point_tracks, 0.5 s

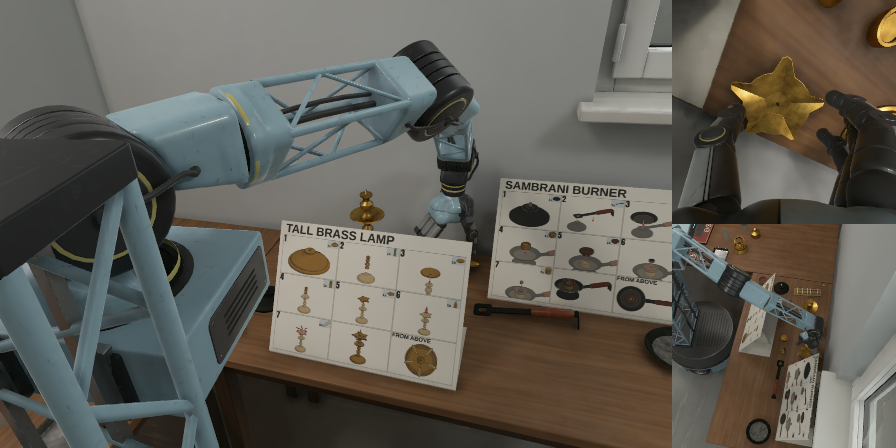R 303 71 1315, 4 87 49, -98 13 -14, 139, tips 0 -67 184, 30 62 178, 0 95 176, -30 62 178. Camera 805, -7 -86 -50
0: (450.3, 210.2, 1.255)
1: (474.6, 245.3, 1.326)
2: (418.8, 253.4, 1.303)
3: (0.000, -0.067, 0.184)
4: (0.030, 0.062, 0.178)
5: (0.000, 0.095, 0.176)
6: (-0.030, 0.062, 0.178)

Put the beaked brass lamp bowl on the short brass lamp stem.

0: (454.2, 208.5, 1.255)
1: (479.9, 246.1, 1.316)
2: (421.0, 249.2, 1.314)
3: (0.000, -0.068, 0.184)
5: (0.000, 0.096, 0.176)
